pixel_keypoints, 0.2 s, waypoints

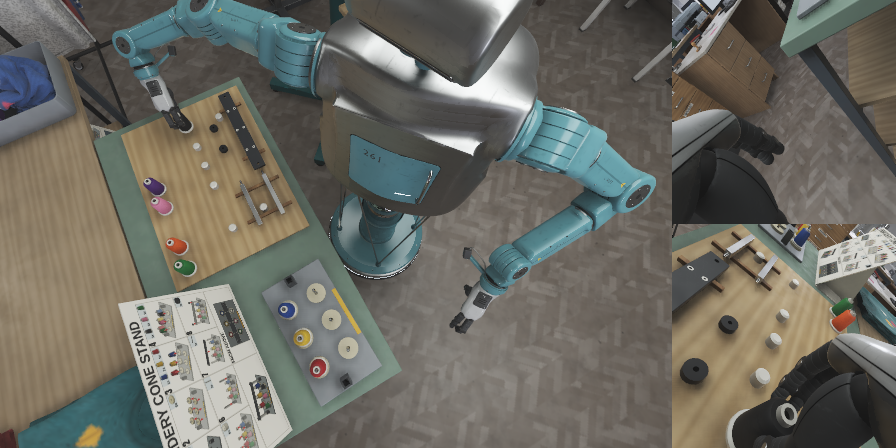R -502 -340 1012, 3 30 95, 29 91 -30, 30, tips 15 24 124, 21 69 125, 4 68 125. L 357 236 903, 3 31 95, 41 -87 27, 96, tips 15 12 123, 21 -106 124, 4 -106 125. Base. Camera 928, -3 -31 -95

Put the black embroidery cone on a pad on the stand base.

R322300455343335459345349462t501509498i500493499m500497499 L640617500 B500500500
